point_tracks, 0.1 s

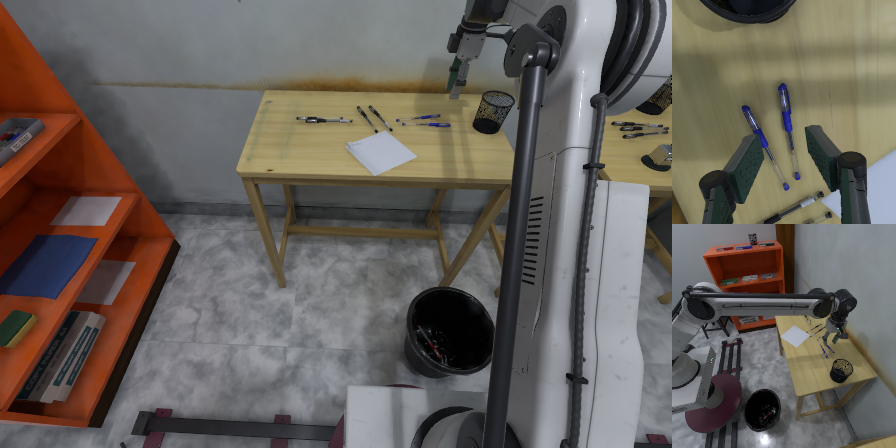R 337 -385 848, 0 62 79, -4 79 -62, 38. Base. Camera 1300, 0 -61 -79
0: (466.4, 44.0, 0.753)
1: (449.7, 84.5, 0.866)
2: (453.8, 94.8, 0.830)
base: (0.000, 0.000, 0.000)

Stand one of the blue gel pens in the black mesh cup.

0: (458.0, 67.5, 0.800)
1: (443.4, 103.6, 0.910)
2: (446.6, 112.9, 0.878)
